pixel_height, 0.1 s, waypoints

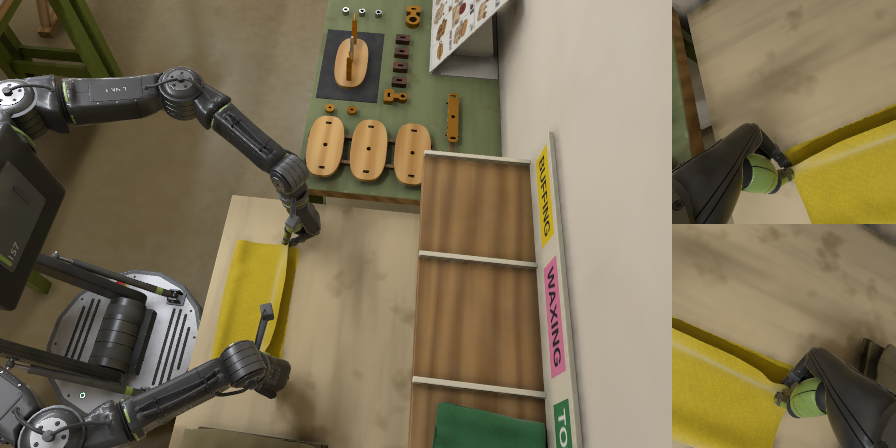R -169 1114 264, -49 82 29, 82 55 -18, 0, tips 14 40 125, 16 52 126, 7 45 63, -10 43 56, -22 42 51. L -117 1117 554, -54 83 -17, -84 -54 1, 0, tips 15 -40 125, 18 -51 126, 7 -45 63, -10 -43 56, -22 -42 51. Base. Camera 1145, 0 88 47, 100 1 0

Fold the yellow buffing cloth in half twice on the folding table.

R258363031t501511496i502489496m500500501r500500500l500500501 L289241028500500498500t502486495i501513495
